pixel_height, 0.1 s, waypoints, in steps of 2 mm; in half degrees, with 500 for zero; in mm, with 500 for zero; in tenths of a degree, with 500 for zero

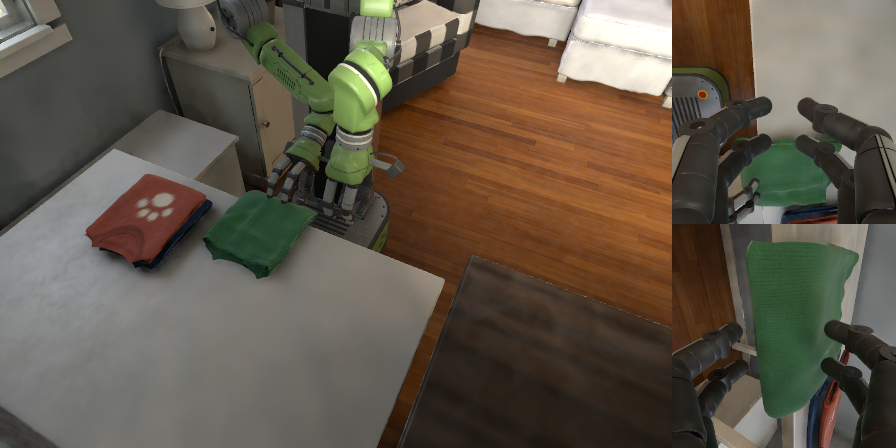R -120 724 683, -39 50 -77, -23 -87 -45, 67, tips 19 -42 147, 18 42 146, -18 42 147, -18 -42 147. L 19 601 541, -6 99 -12, -45 -14 -88, 20, tips 19 18 146, 18 -18 147, -18 -19 147, -18 18 146. Base. Camera 1490, 0 76 65, 100 0 0

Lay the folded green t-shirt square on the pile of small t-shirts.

R278206383500500500501t500500500i500501500m500501500r500499500 L346209445500500500501t500499500i500500500m500500500r500499500 B500500500
